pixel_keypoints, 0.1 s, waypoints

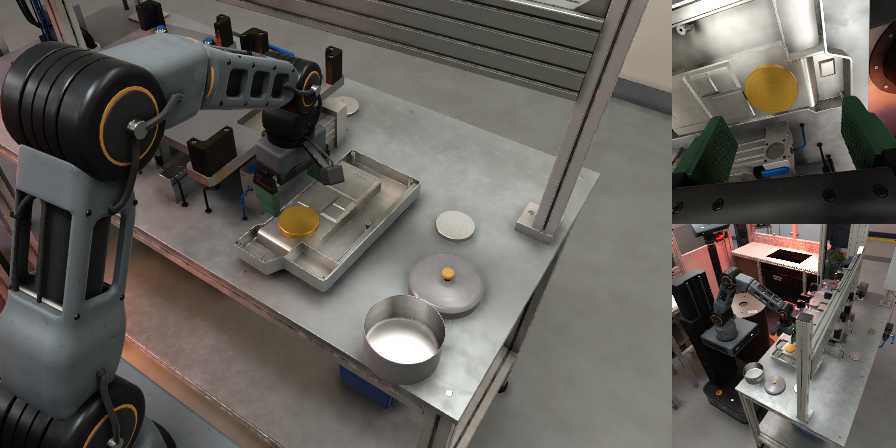R -66 -56 901, -1 71 71, -67 52 -53, 94. Camera 750, 0 -69 -72

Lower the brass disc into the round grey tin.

R464379532485436533448500525
